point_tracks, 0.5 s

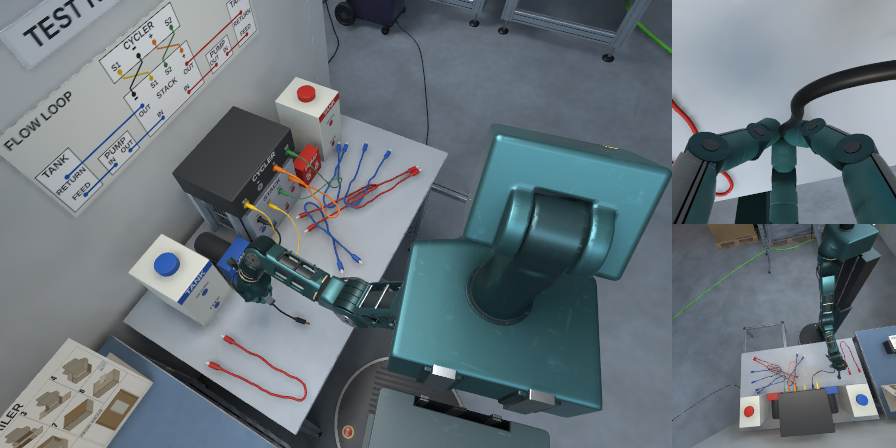R -199 215 1177, 21 53 82, 94 -35 -1, 1, tips 0 -11 154, 7 4 153, -5 3 152. Base. Camera 2055, -6 -50 -86
0: (250.3, 280.1, 1.079)
1: (262.7, 298.4, 1.178)
2: (269.4, 296.0, 1.177)
3: (0.000, -0.011, 0.154)
4: (0.007, 0.004, 0.153)
5: (-0.005, 0.003, 0.152)
base: (0.000, 0.000, 0.000)

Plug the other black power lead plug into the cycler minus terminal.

0: (262.6, 281.1, 1.147)
1: (270.7, 300.7, 1.243)
2: (281.0, 299.1, 1.239)
3: (0.000, 0.010, 0.143)
4: (-0.015, -0.009, 0.138)
5: (0.014, -0.008, 0.138)
